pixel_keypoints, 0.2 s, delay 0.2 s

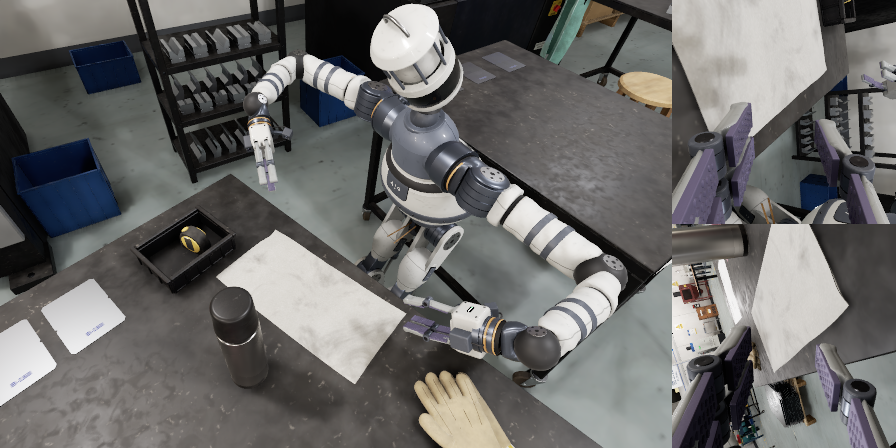R -173 -112 1064, 21 94 -27, 0 27 96, 45. L 159 179 818, -73 -10 68, -18 -93 -33, 44. Camera 1683, 4 -67 -74

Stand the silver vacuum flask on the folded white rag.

R428358500430410495435428513 L609650479549608478551671459
